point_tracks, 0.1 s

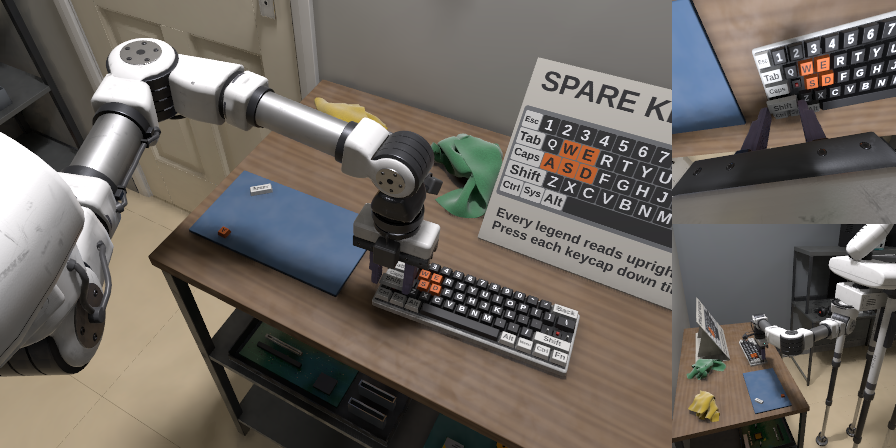R 85 84 852, 2 70 71, 90 30 -32, 39. Base. Camera 1571, -5 -66 -75
0: (395.6, 223.2, 0.766)
1: (373.3, 272.4, 0.861)
2: (409.5, 285.2, 0.843)
base: (0.000, 0.000, 0.000)

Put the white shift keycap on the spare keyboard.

0: (396.3, 224.5, 0.767)
1: (374.4, 273.7, 0.862)
2: (409.6, 286.1, 0.844)
